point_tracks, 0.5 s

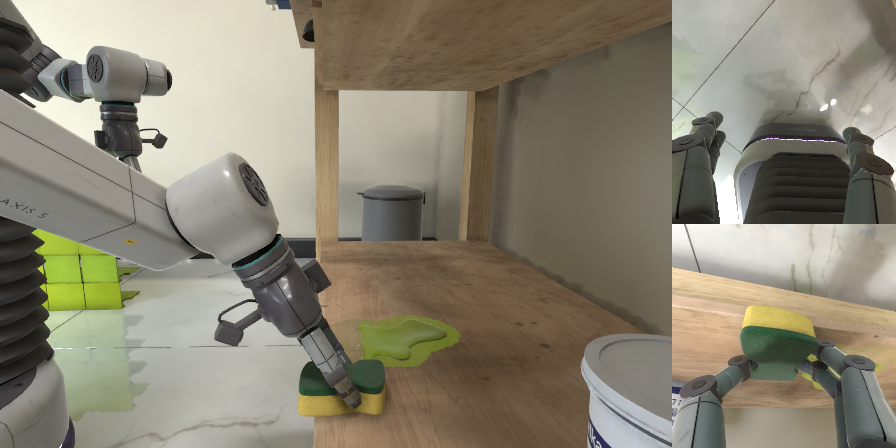R 4 172 452, 48 83 30, -29 -18 94, 40, tips 0 -35 146, 12 24 147, -12 20 146. L -389 -38 741, 0 98 18, 73 13 -67, 126, tips 0 75 145, 12 -74 147, -12 -74 147. Camera 278, 0 -98 -18
0: (284.2, 292.1, 0.416)
1: (346.8, 388.7, 0.423)
2: (331.1, 360.2, 0.480)
3: (0.000, -0.035, 0.146)
4: (0.012, 0.024, 0.147)
5: (-0.012, 0.020, 0.146)
10: (120.5, 137.1, 0.719)
11: (142.5, 206.7, 0.692)
12: (113.0, 199.4, 0.790)
13: (0.000, 0.075, 0.145)
14: (0.012, -0.074, 0.147)
15: (-0.012, -0.074, 0.147)

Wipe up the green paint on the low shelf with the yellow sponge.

0: (306.9, 267.3, 0.504)
1: (354.2, 350.6, 0.504)
2: (351.9, 335.5, 0.546)
3: (0.000, -0.021, 0.143)
4: (0.012, 0.014, 0.144)
5: (-0.012, 0.011, 0.144)
10: (120.7, 137.3, 0.719)
11: (142.7, 206.8, 0.692)
12: (113.2, 199.6, 0.790)
